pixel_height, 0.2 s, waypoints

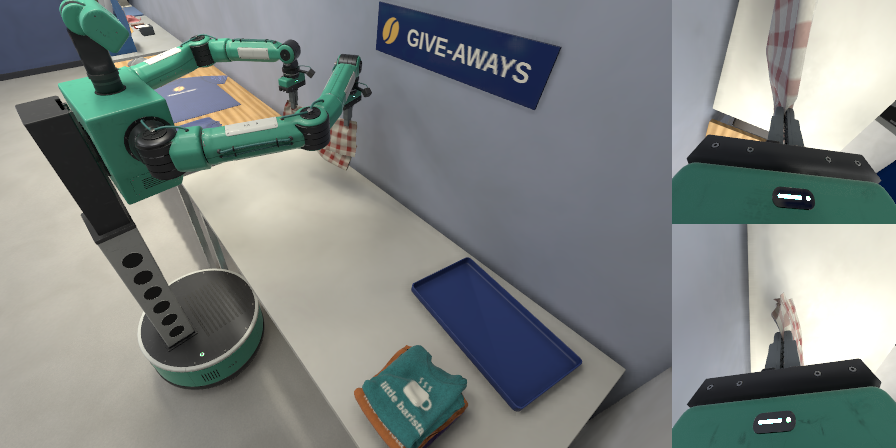R 43 616 1225, -1 100 0, -59 0 -81, 2. L -177 616 1380, 0 100 0, -59 0 -81, 3. Base. Camera 950, 0 69 73, 100 0 0

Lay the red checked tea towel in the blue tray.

R348120338500499499498 L294103337500499500498 B500500500
